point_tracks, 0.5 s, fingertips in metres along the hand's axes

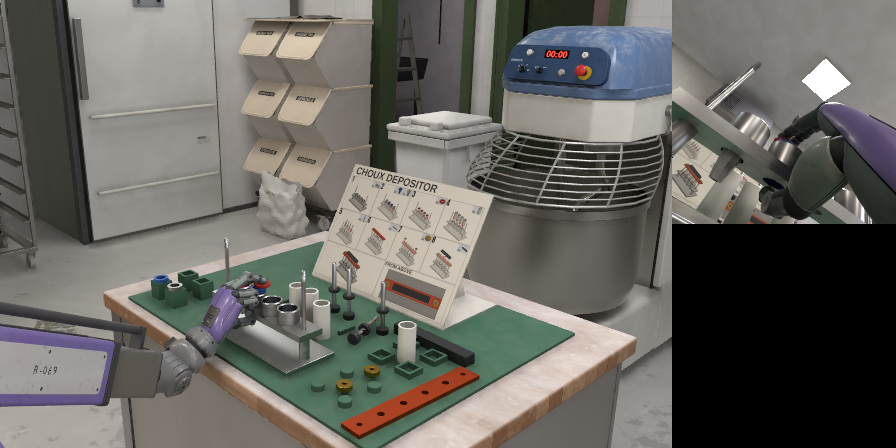R -158 149 1396, 74 -7 67, 10 -97 -21, 58, tips 15 13 122, 24 86 123, 6 86 123, -8 31 78, -18 32 71. Base. Camera 1550, 0 -95 -30
0: (205.0, 306.2, 1.315)
1: (255.0, 315.5, 1.404)
2: (257.9, 278.4, 1.388)
3 thumb: (0.015, 0.013, 0.122)
4 index: (0.024, 0.086, 0.123)
5 middle: (0.006, 0.086, 0.123)
6 ring: (-0.008, 0.031, 0.078)
7 little: (-0.018, 0.032, 0.071)
base: (0.000, 0.000, 0.000)

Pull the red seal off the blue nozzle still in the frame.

0: (206.3, 303.1, 1.315)
1: (255.4, 315.2, 1.405)
2: (259.5, 276.7, 1.389)
3 thumb: (0.015, 0.011, 0.122)
5 middle: (0.006, 0.085, 0.123)
6 ring: (-0.009, 0.031, 0.078)
